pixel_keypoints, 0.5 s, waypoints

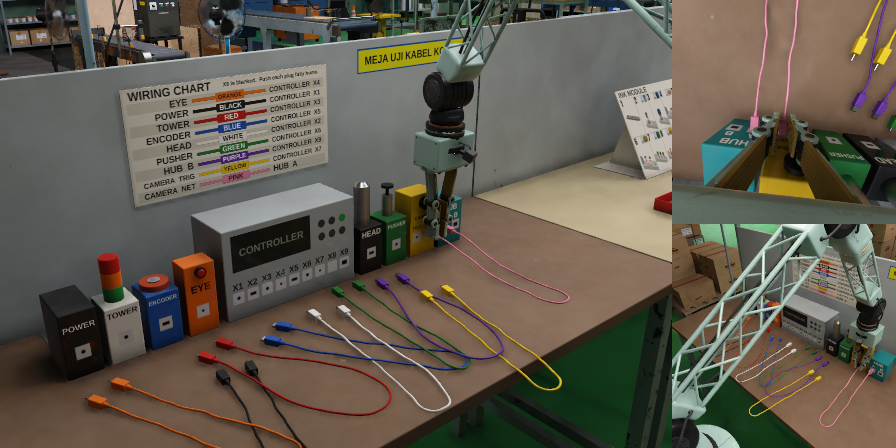R 246 10 1631, -1 91 41, -79 24 -56, 15. Base. Camera 1540, -2 -93 -37

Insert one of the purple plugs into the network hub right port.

R604433498607498501592505496 B500500500
